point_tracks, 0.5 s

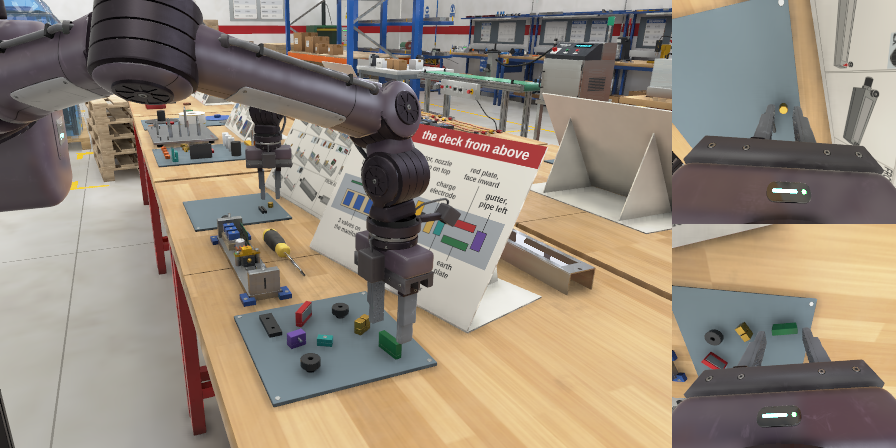R 74 136 736, 0 94 34, 53 29 -80, 52. L -166 -76 1360, 0 94 34, 99 -4 12, 25. Base. Camera 1329, 0 -94 -34
0: (392.0, 240.7, 0.695)
1: (373.5, 311.1, 0.765)
2: (405.7, 334.0, 0.707)
10: (267.3, 146.1, 1.319)
11: (278.4, 192.6, 1.362)
12: (260.3, 193.2, 1.357)
base: (0.000, 0.000, 0.000)

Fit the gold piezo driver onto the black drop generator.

0: (391.9, 240.7, 0.695)
1: (373.5, 311.0, 0.765)
2: (405.7, 334.0, 0.707)
10: (267.5, 152.8, 1.326)
11: (278.5, 198.9, 1.369)
12: (260.5, 199.5, 1.364)
